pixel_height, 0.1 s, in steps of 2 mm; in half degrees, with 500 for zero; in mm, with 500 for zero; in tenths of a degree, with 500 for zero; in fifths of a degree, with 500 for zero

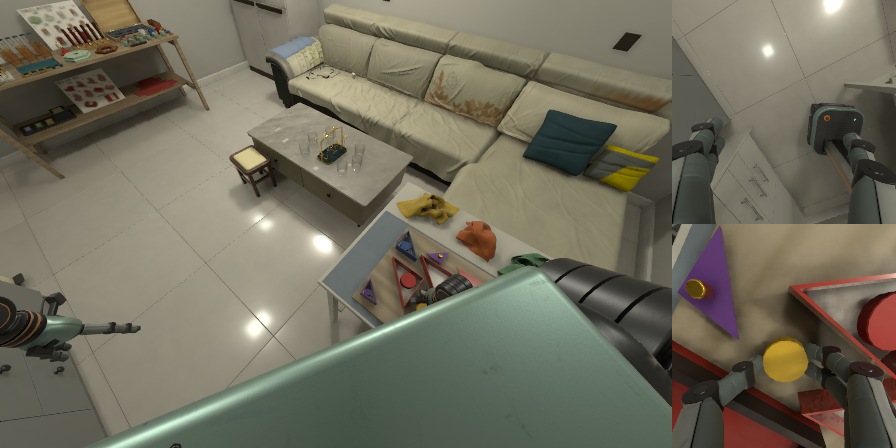R 313 824 190, 0 100 2, 0 -2 100, 41, tips 0 -29 145, 12 29 147, -12 29 146. L -573 605 70, 0 100 0, 94 0 34, 126, tips 0 75 145, 12 -74 147, -12 -74 147. Base. Head -20 56. Camera 1635, 0 83 56, 100 0 0

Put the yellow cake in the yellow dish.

R424309408500500500485t500511497i500492498m500491498 L097339515500500500500 B500500500
